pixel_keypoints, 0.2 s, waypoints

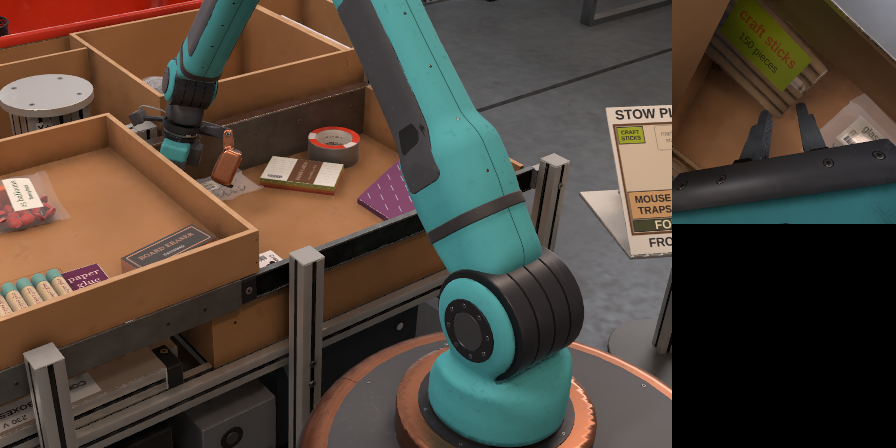R -315 -51 1712, -25 89 39, 0 -40 92, 30. Base. Camera 891, 3 -86 -52

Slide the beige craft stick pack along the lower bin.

R341368502327463503331449500 B500500500
